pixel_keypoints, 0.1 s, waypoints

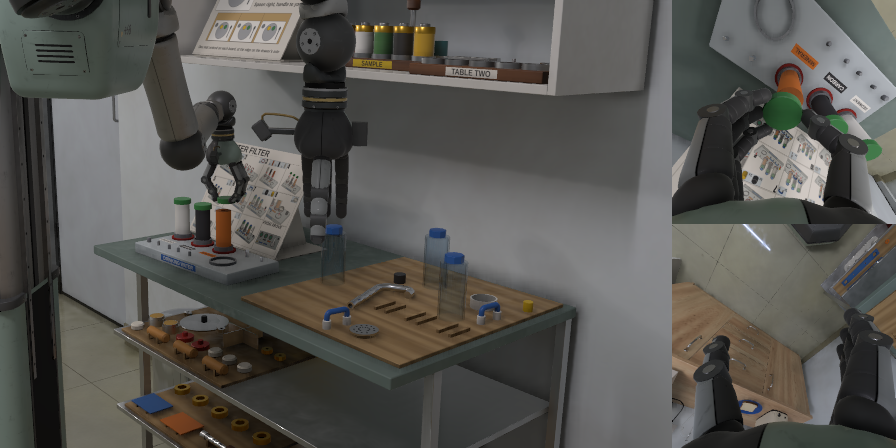R -19 -8 1102, -3 97 23, 5 -23 97, 126, tips 0 -75 145, 23 74 147, 0 74 147, -23 74 147. L -288 -74 2131, 2 97 23, -98 -3 22, 42, tips 0 29 145, 23 -23 146, 0 -31 147, -23 -20 145. Base. Camera 614, 2 -97 -23

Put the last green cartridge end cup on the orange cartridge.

R487358499i500500500m500500500r500500500 L385395502379463500395464502t500489497i500503499m500516496r500501500 B500500500
